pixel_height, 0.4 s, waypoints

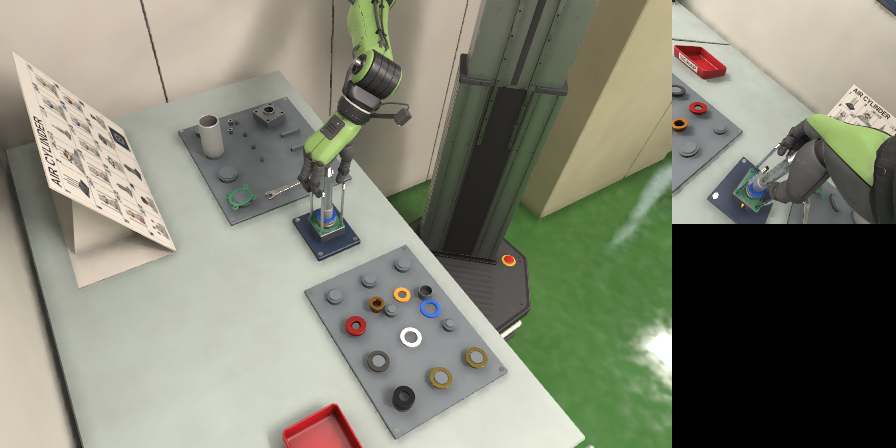R 8 738 714, -2 100 -1, -81 -2 -59, 40, tips 15 19 124, 24 74 125, 6 74 125, -10 41 66. Base. Camera 881, 2 77 64, 100 -3 0

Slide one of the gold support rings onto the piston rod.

R328160203501526499508t500496500i500504500m500504500r500500500 B500500500
